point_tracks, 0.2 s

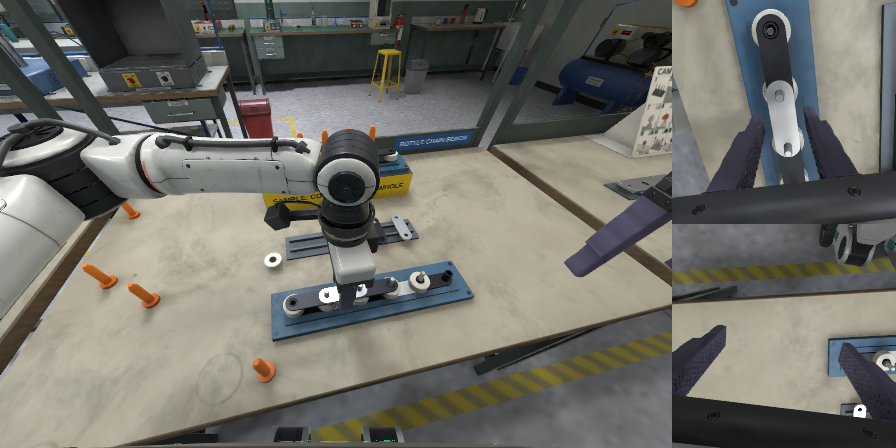R 390 53 294, 0 69 72, -100 0 0, 128. L 12 122 416, 0 69 72, -20 -71 68, 45. Base. Camera 448, 0 -69 -72
0: (756.3, 191.2, 0.207)
1: (688.3, 263.8, 0.294)
2: (575.5, 263.7, 0.294)
10: (343.5, 249.4, 0.330)
11: (338.1, 273.6, 0.438)
12: (345.7, 305.5, 0.394)
base: (0.000, 0.000, 0.000)

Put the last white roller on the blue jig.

0: (756.5, 191.3, 0.207)
1: (688.4, 263.8, 0.294)
2: (575.6, 263.7, 0.294)
10: (343.0, 241.9, 0.319)
11: (337.5, 268.6, 0.428)
12: (345.4, 300.8, 0.383)
